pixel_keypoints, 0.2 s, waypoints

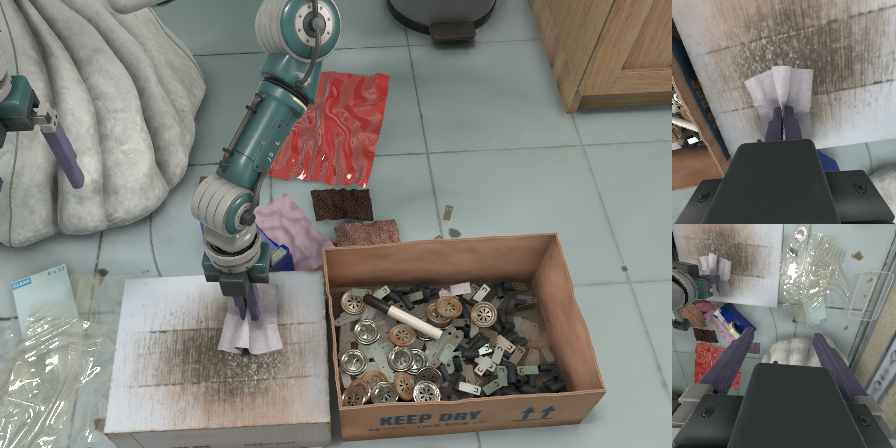R -337 -51 740, 1 55 84, -100 6 -3, 80. L -122 123 936, 3 63 77, -100 -2 6, 2. Camera 986, -1 -55 -84

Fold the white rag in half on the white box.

R154318501 L395536492405621487422624483
